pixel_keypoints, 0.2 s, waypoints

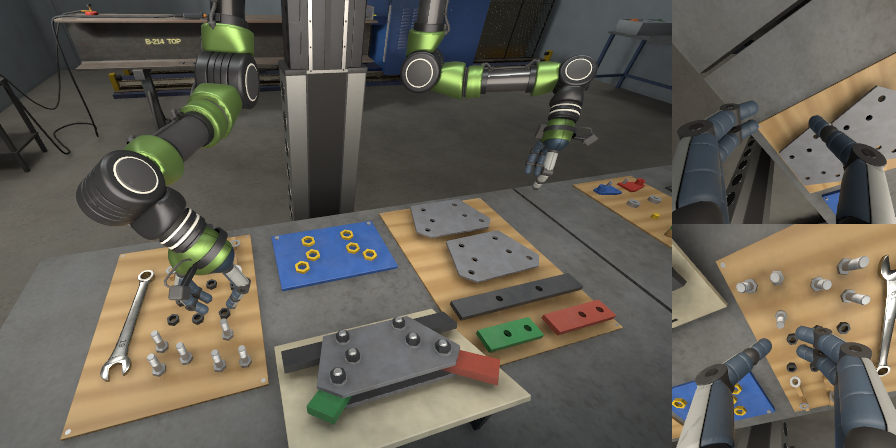R -200 130 534, -4 77 63, -100 -1 -5, 26, tips 0 -22 145, 12 21 147, -12 21 147. L 517 -123 820, -4 77 64, -32 59 -74, 55, tips 0 37 146, 12 -36 146, -12 -36 146. Base. Camera 537, 4 -77 -63

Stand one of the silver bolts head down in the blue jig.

R372560541401632535371632535t500500500i500500500m500500500 L719362500699438504695419497t500500500i500500500m500500500
